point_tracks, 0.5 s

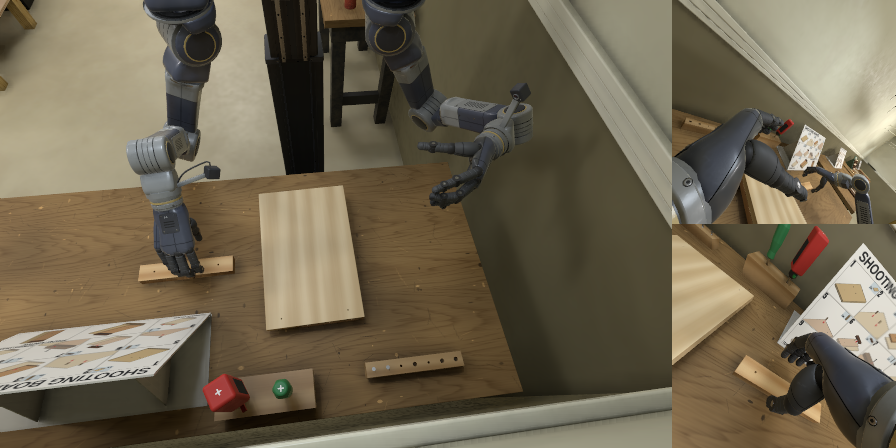R -313 65 782, 0 47 88, 17 87 -47, 65, tips 15 7 124, 21 86 125, 4 87 125, -13 88 122, -28 90 109. L 177 -105 646, -100 9 0, -8 -82 57, 96, tips 15 12 123, 21 -106 124, 4 -106 126, -12 -106 122, -28 -105 102. Base. Camera 819, 2 -46 -89
0: (174.9, 227.2, 0.676)
1: (197.2, 235.3, 0.802)
2: (196.4, 269.2, 0.762)
3: (0.015, 0.007, 0.124)
4: (0.021, 0.086, 0.125)
5: (0.004, 0.087, 0.125)
6: (-0.013, 0.088, 0.122)
7: (-0.028, 0.090, 0.109)
10: (493.5, 161.1, 0.646)
11: (422.7, 145.5, 0.679)
12: (437.1, 190.7, 0.613)
13: (0.015, 0.012, 0.123)
14: (0.021, -0.106, 0.124)
15: (0.004, -0.106, 0.126)
16: (-0.012, -0.106, 0.122)
17: (-0.028, -0.105, 0.102)
base: (0.000, 0.000, 0.000)

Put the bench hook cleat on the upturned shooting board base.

0: (176.4, 240.0, 0.706)
1: (197.0, 244.7, 0.832)
2: (195.1, 278.4, 0.794)
4: (0.021, 0.087, 0.125)
5: (0.004, 0.086, 0.125)
10: (498.7, 174.7, 0.662)
11: (430.6, 155.4, 0.680)
12: (445.9, 206.0, 0.627)
